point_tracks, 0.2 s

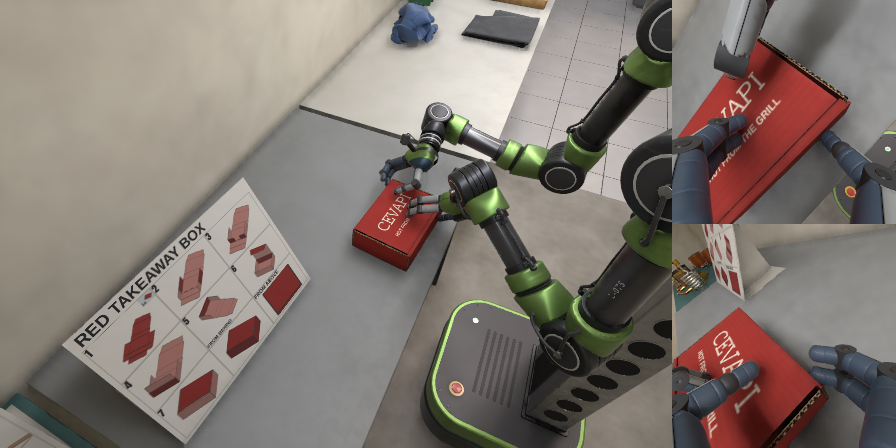R 141 -96 1101, -72 69 10, -35 -48 80, 48, tips 0 -33 130, 12 32 131, -12 32 130. L 233 -25 1052, -46 21 86, 88 19 43, 82, tips 0 49 145, 12 -48 146, -12 -53 146. Base. Camera 847, 0 -65 -76
0: (421.0, 155.4, 1.089)
1: (393.8, 192.5, 1.074)
2: (382.2, 182.0, 1.128)
3: (0.000, -0.033, 0.130)
4: (0.012, 0.032, 0.131)
5: (-0.012, 0.032, 0.130)
10: (460.3, 201.5, 0.948)
11: (441.7, 217.2, 1.074)
12: (410.0, 209.3, 1.030)
13: (0.000, 0.049, 0.145)
14: (0.012, -0.048, 0.146)
15: (-0.012, -0.053, 0.146)
base: (0.000, 0.000, 0.000)

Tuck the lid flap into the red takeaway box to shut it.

0: (418.6, 154.3, 1.090)
1: (390.9, 190.9, 1.078)
2: (380.4, 181.4, 1.128)
4: (0.012, 0.032, 0.130)
5: (-0.012, 0.022, 0.126)
10: (456.8, 203.4, 0.954)
11: (438.0, 218.2, 1.077)
12: (410.5, 212.3, 1.042)
13: (0.000, 0.047, 0.146)
15: (-0.012, -0.035, 0.148)
